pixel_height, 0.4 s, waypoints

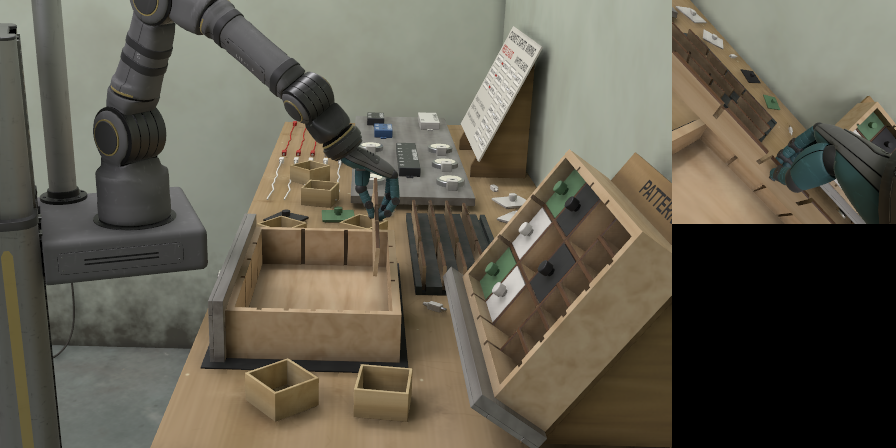R 70 444 1375, 2 100 0, 100 -2 -3, 0, tips 13 34 104, 18 45 105, 4 46 105. Base. Camera 593, 0 32 95, 100 -1 0

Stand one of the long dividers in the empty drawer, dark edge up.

R349229137500500500500t506538475i498475485m500485492
